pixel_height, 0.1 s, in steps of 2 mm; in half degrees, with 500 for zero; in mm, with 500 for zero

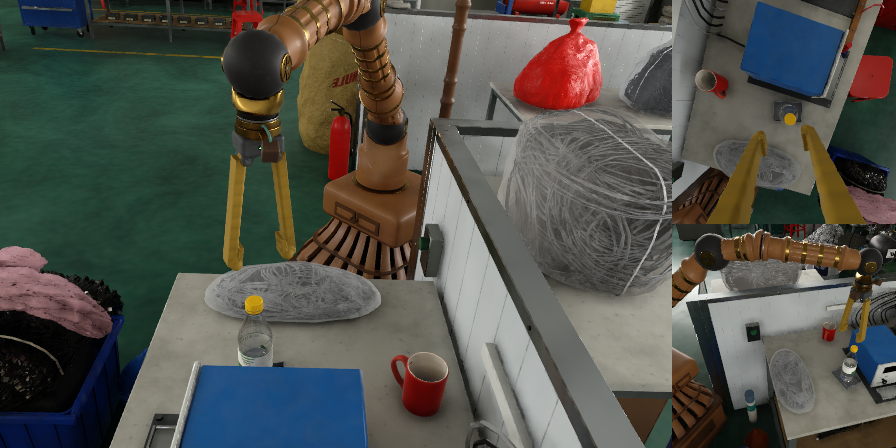R -103 520 776, 0 100 0, -89 0 -45, 70. Camera 1587, 3 51 86, 100 -5 0

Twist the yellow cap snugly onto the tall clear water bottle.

R263238541501500500500
